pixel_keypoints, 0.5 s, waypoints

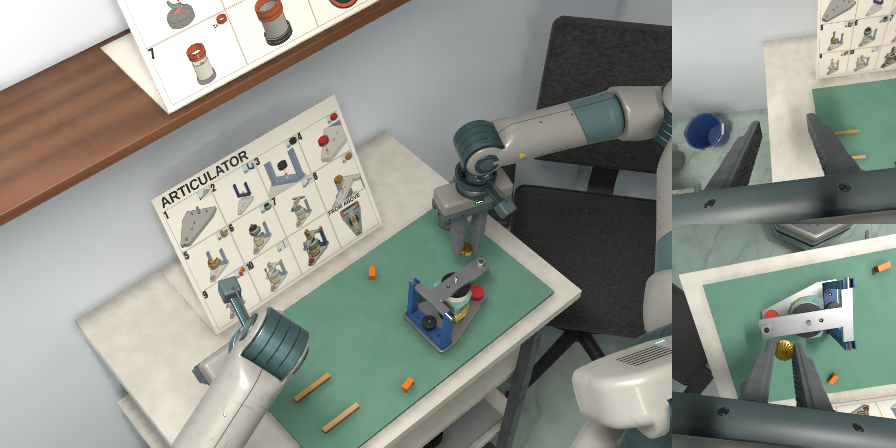R 234 41 1714, 2 63 78, -93 30 -22, 22. L -167 197 1370, -35 21 91, 75 -52 41, 60. Camera 1522, -2 -64 -77

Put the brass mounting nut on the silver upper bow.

R625497486627556487613567486 L407691500407678500363725500
